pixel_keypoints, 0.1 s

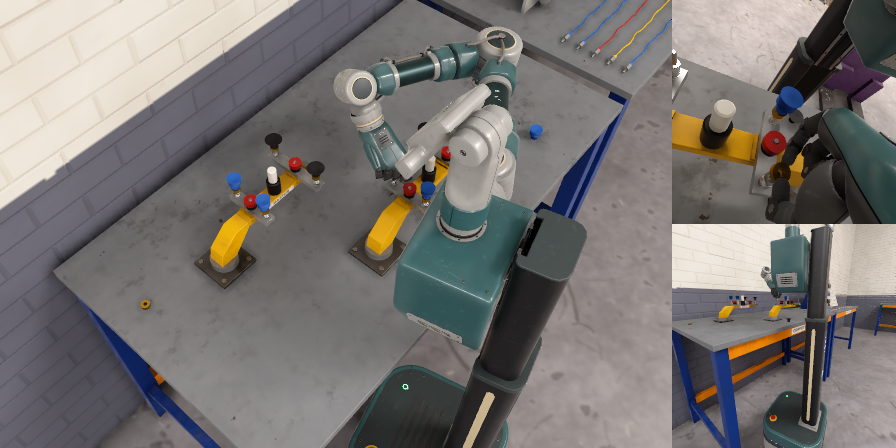R 125 -110 1479, 10 50 86, 54 70 -47, 6, tips 18 32 107, 19 61 108, 7 45 63, -10 43 56, -22 42 51. Base. Camera 2155, -2 -58 -82

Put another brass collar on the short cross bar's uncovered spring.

R561379497553419499558429502t500504497i501493496m500499501r500499500l501499501 B500500500
